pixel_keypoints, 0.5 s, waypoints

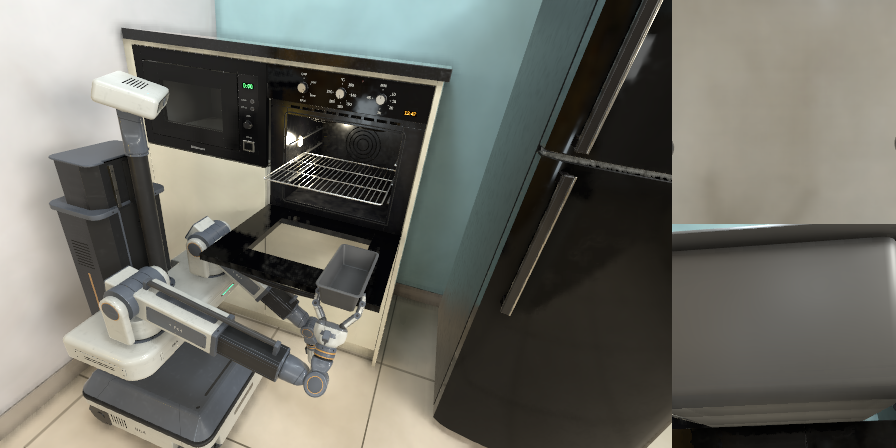R 16 192 919, 28 -94 19, 95 24 -22, 104, tips 0 -61 146, 12 61 146, -12 59 147. L -72 629 1390, 12 90 41, -30 43 -85, 126, tips 0 75 145, 12 -74 147, -12 -74 147. Camera 1422, 11 -87 -47

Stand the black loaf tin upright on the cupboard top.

R494651473488578473525594475t500533500i500473501m500474500 L478687501
